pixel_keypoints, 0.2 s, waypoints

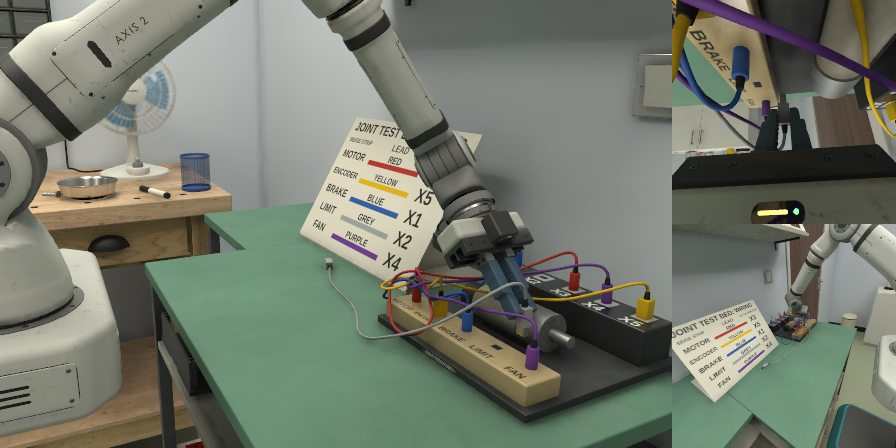R 226 102 722, 33 84 -42, 88 -11 46, 13. Base. Camera 372, 1 -97 -26

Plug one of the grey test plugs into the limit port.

R633506496669632499680628491 B500500500
